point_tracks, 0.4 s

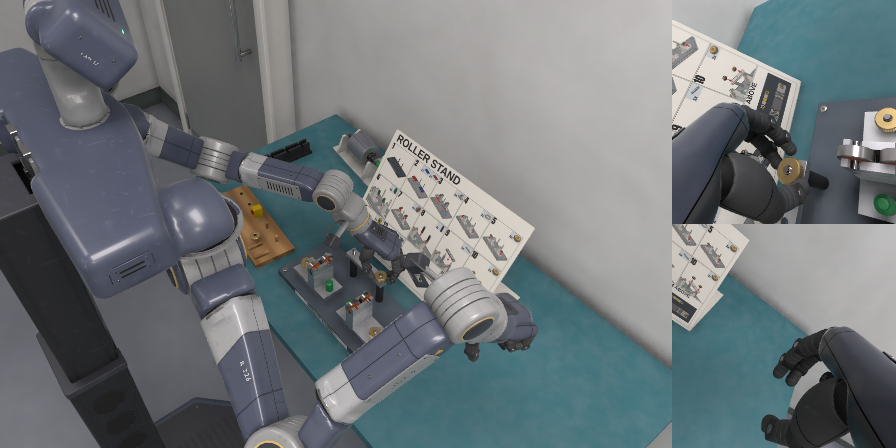R 225 180 890, 0 70 72, 79 -43 43, 37, tips 15 21 124, 24 73 125, 6 73 125, -10 41 66, -22 39 60. L 98 111 1318, -1 70 71, -96 -20 18, 24, tips 22 -29 123, 25 -71 126, 5 -65 125, -10 -43 56, -22 -42 51. Base. Camera 1130, 0 -70 -71
0: (501.5, 294.2, 0.804)
1: (472.1, 353.3, 0.878)
2: (498.2, 333.5, 0.902)
3: (0.015, 0.021, 0.124)
4: (0.024, 0.073, 0.125)
5: (0.006, 0.073, 0.125)
6: (-0.010, 0.041, 0.066)
7: (-0.022, 0.039, 0.060)
10: (382.6, 236.1, 1.232)
11: (369.5, 271.1, 1.322)
12: (388.7, 275.2, 1.314)
13: (0.022, -0.029, 0.123)
14: (0.025, -0.071, 0.126)
15: (0.005, -0.065, 0.125)
16: (-0.010, -0.043, 0.056)
17: (-0.022, -0.042, 0.051)
base: (0.000, 0.000, 0.000)

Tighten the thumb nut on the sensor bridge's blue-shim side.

0: (501.9, 294.9, 0.804)
1: (472.3, 354.0, 0.878)
2: (498.5, 334.1, 0.902)
5: (0.007, 0.072, 0.125)
7: (-0.021, 0.039, 0.060)
10: (382.7, 236.6, 1.230)
11: (369.5, 278.5, 1.306)
12: (389.3, 268.8, 1.326)
13: (0.016, -0.023, 0.124)
14: (0.024, -0.072, 0.126)
15: (0.006, -0.071, 0.125)
16: (-0.010, -0.041, 0.064)
17: (-0.021, -0.040, 0.057)
